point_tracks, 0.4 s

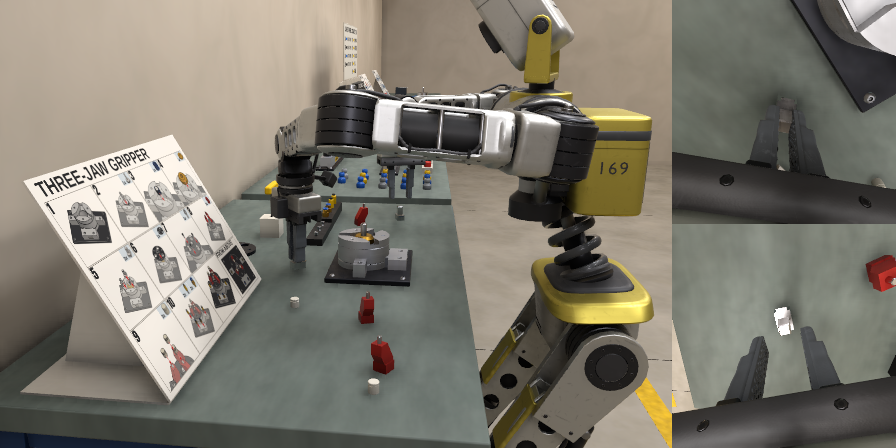R 159 -76 1553, 0 97 26, -99 5 -16, 32. L -74 56 1182, 0 96 26, 52 22 -83, 11. Base. Camera 1257, 0 -97 -26
0: (400.4, 143.9, 1.522)
1: (409.6, 192.0, 1.557)
2: (389.0, 192.8, 1.549)
10: (294.6, 190.6, 1.150)
11: (299.7, 255.2, 1.169)
12: (292.1, 250.8, 1.195)
base: (0.000, 0.000, 0.000)

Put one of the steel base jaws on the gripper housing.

0: (400.5, 144.0, 1.522)
1: (409.7, 192.0, 1.558)
2: (389.1, 192.8, 1.549)
10: (295.8, 159.4, 1.136)
11: (299.6, 224.7, 1.159)
12: (294.6, 222.2, 1.176)
